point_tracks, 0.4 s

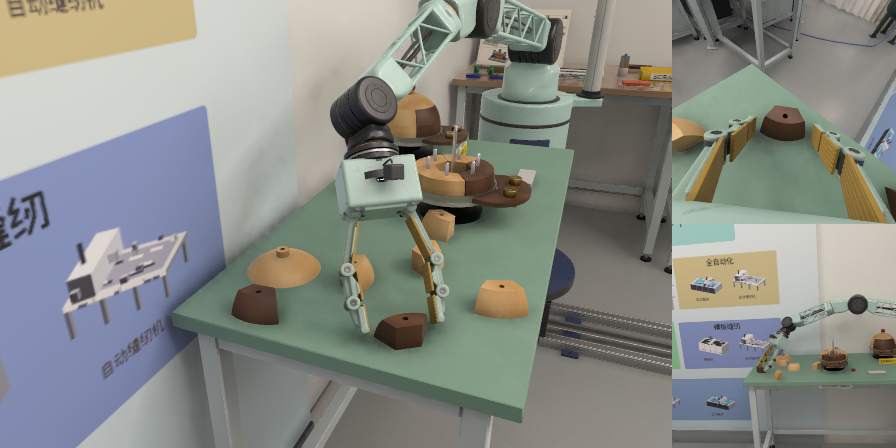R 95 136 834, 15 96 -24, -98 11 -17, 102. Base. Camera 512, -2 -90 -43
0: (384.6, 236.5, 0.863)
1: (436.5, 308.2, 0.844)
2: (358.6, 319.2, 0.823)
base: (0.000, 0.000, 0.000)

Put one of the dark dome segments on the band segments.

0: (384.5, 236.4, 0.863)
1: (424.0, 309.9, 0.841)
2: (371.6, 317.3, 0.827)
